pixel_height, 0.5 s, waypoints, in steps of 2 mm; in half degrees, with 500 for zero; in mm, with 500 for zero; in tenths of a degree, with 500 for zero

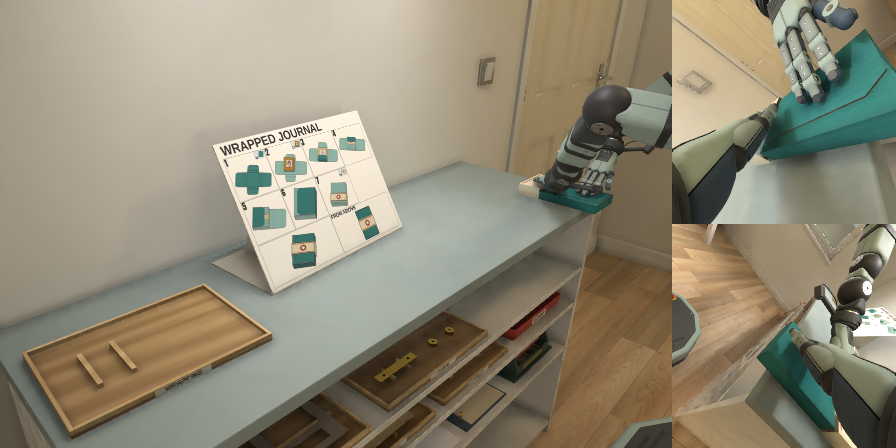R 730 522 1397, 0 100 0, -72 0 -70, 25, tips 47 87 63, 23 121 81, 4 129 86, -15 122 81. L 584 542 1367, 4 96 28, -12 28 -95, 26, tips 47 -87 62, 22 -121 81, 4 -130 84, -15 -122 81. Base. Camera 1397, 0 40 91, 100 0 0

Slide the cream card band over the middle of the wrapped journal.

R598192437500500500499t500500500i500501499m500499502r500501499 L549205424497500500485t500500500i500502503m501510510r501503503 B500500500
